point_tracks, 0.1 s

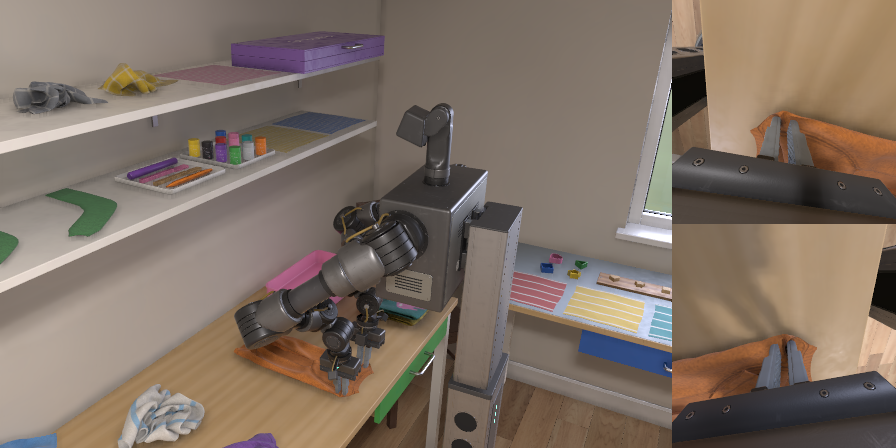R 85 435 1921, -8 96 27, 89 19 -41, 11. L 17 485 1798, 5 87 50, -89 -19 41, 12. Base. Camera 1152, 2 -92 -38
0: (365.7, 326.6, 1.889)
1: (357.5, 360.2, 1.928)
2: (366.5, 363.0, 1.915)
10: (338.9, 357.2, 1.739)
11: (335.9, 386.6, 1.805)
12: (345.6, 389.8, 1.792)
base: (0.000, 0.000, 0.000)

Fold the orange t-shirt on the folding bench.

0: (364.5, 326.8, 1.892)
1: (357.1, 360.5, 1.930)
2: (365.2, 363.0, 1.918)
10: (337.8, 357.7, 1.740)
11: (335.4, 387.2, 1.806)
12: (343.9, 390.0, 1.794)
